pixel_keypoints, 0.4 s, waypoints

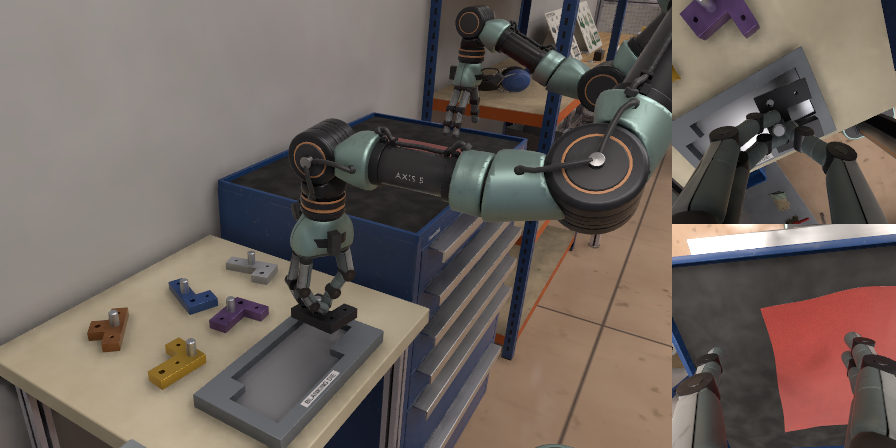R 308 -242 1407, -2 90 43, -56 35 -75, 126, tips 0 -75 146, 12 74 147, -12 74 147. L -21 112 854, -3 87 48, 89 -20 41, 0, tips 0 7 145, 12 -12 148, -12 -2 145. Base. Camera 1416, 2 -90 -43

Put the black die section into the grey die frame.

R631274500637340500613360500 L441553396448658412434665409t500486493i500520491m500502500
